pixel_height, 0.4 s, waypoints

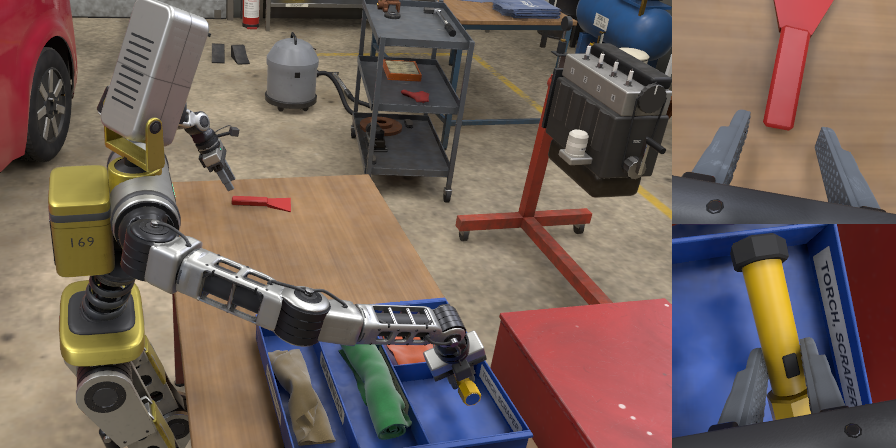R 336 1040 1242, 33 88 35, 89 -41 20, 27. L -240 1056 2101, 47 88 3, 5 1 -100, 54. Base. Camera 1130, 4 49 87, 100 -7 0

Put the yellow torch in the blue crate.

R461381083500500500493 L229181074500500500500
